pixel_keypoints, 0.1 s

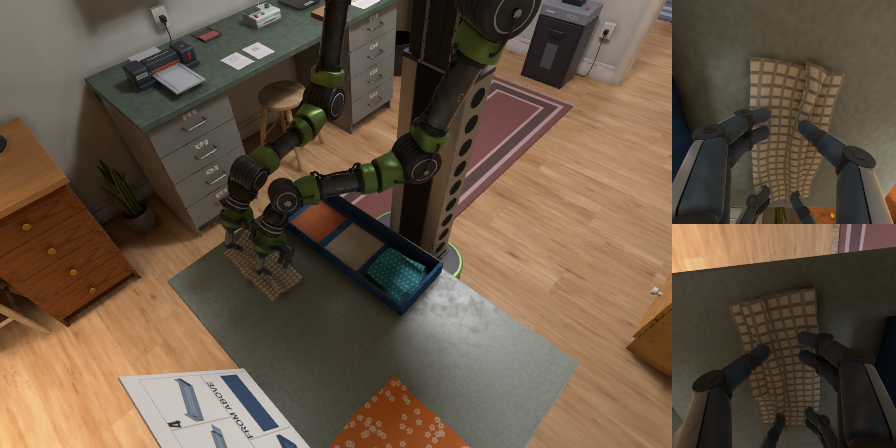R -259 55 1167, 5 65 76, 72 -55 42, 30, tips 0 -24 146, 12 23 147, -12 23 147. L -166 119 1108, 4 66 75, -72 54 -44, 29, tips 0 24 146, 12 -23 146, -12 -23 146. Base. Camera 950, -7 -64 -77

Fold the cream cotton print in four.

R401487510405533511416521507t500500500i500500500m500499500 L434527503433576502449558505t500500500i500500500m500499500 B500500500
